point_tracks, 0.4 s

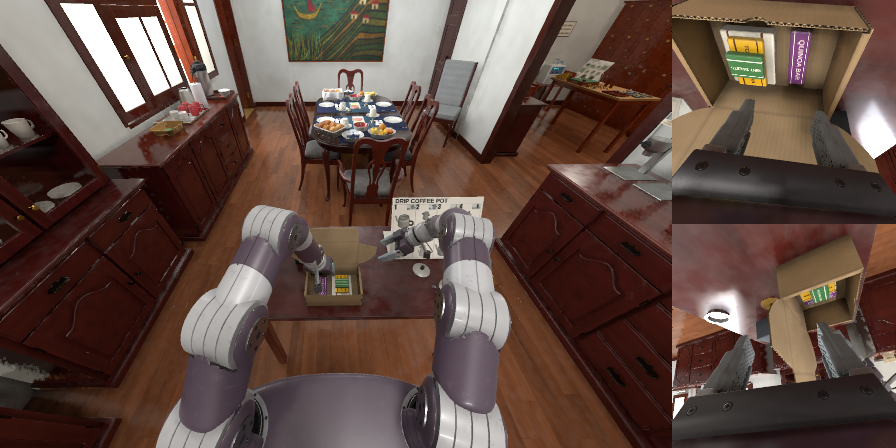R 187 103 877, -65 43 63, -24 67 -70, 75. L -50 180 873, 11 40 91, -99 -5 14, 67. Base. Camera 888, 0 -72 -69
0: (409.1, 237.6, 0.802)
1: (383.9, 240.6, 0.911)
2: (381.6, 258.9, 0.844)
10: (316.4, 261.6, 0.764)
11: (311.4, 268.4, 0.879)
12: (333.2, 270.1, 0.867)
base: (0.000, 0.000, 0.000)

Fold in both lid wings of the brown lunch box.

0: (409.0, 237.6, 0.801)
1: (383.9, 240.5, 0.911)
2: (381.6, 258.9, 0.844)
10: (296.3, 263.6, 0.743)
11: (295.9, 261.9, 0.869)
12: (318.1, 267.9, 0.849)
